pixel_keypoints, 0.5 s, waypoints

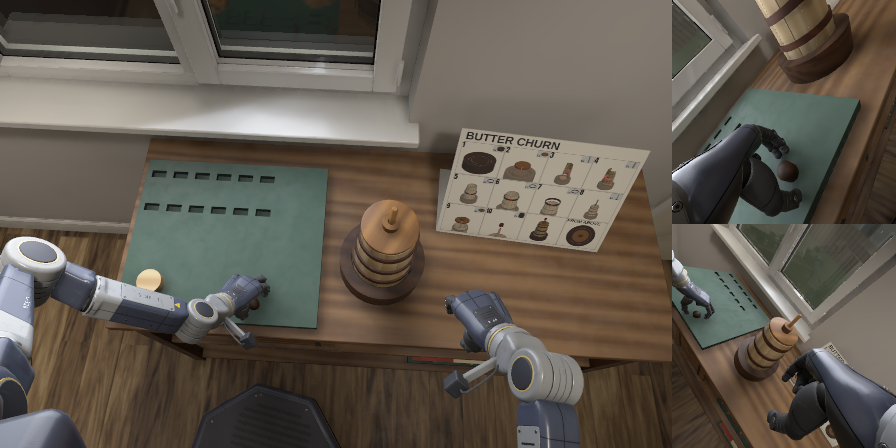R 213 178 838, 0 38 93, -32 -88 36, 29, tips 15 17 124, 15 77 125, 6 44 74, -10 40 66, -21 39 59. L -201 193 1172, 0 39 92, -55 77 -32, 52, tips 15 -13 124, 24 -80 125, 6 -80 125, -10 -40 66, -22 -39 60. Base. Camera 1195, 0 -39 -92

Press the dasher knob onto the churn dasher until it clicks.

R639628500627672499614629501t500500500i500500500m500500500r500500500l500500500 L409596501410630503424600499t500493500i500509500m500509500r500500499l500500500 B500500500
